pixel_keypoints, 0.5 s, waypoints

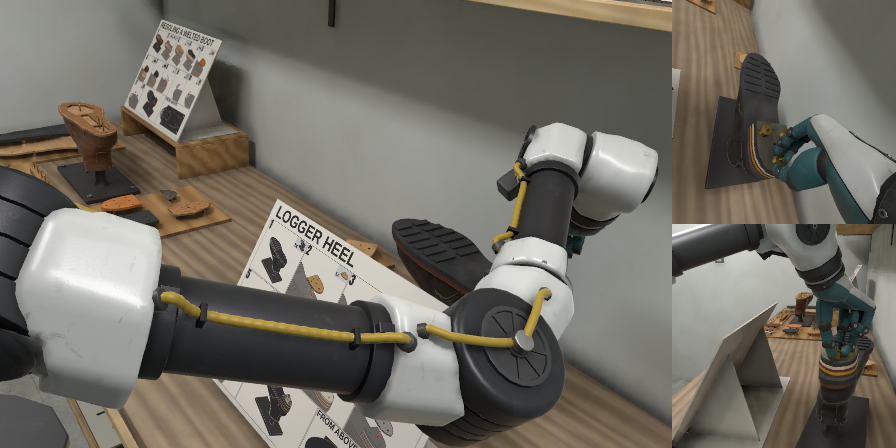R 276 75 828, -4 90 44, 3 -44 90, 9, tips 15 36 125, 25 60 126, 5 59 125, -10 42 56, -22 42 51. Base. Camera 658, 4 -90 -44

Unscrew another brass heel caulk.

R717461502705586508696575497t500513496i498493497m501496499r500500500l500500500 B500500500
